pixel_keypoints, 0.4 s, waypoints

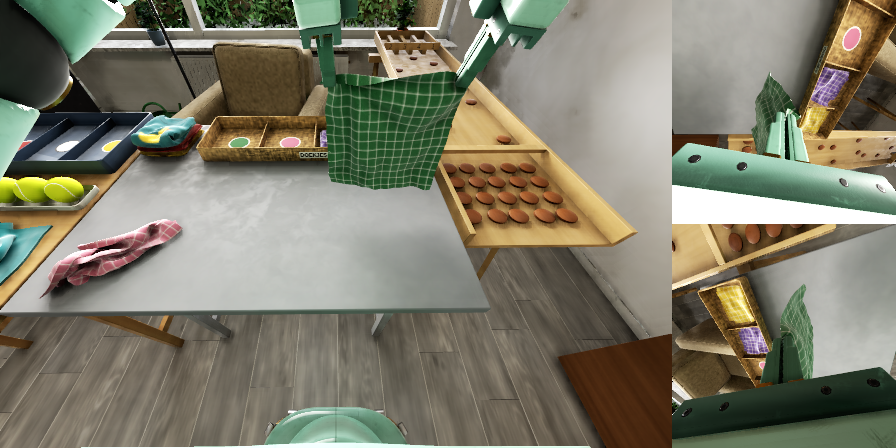R 204 -234 353, -10 36 93, -3 93 -37, 2. L -11 -234 352, 9 36 93, -3 -93 36, 2. Base. Head 0 52. Camera 1206, 0 -62 -78

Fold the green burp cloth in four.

R696128501626272498627283503 L478128501491268503492286498 B512523500 E500500
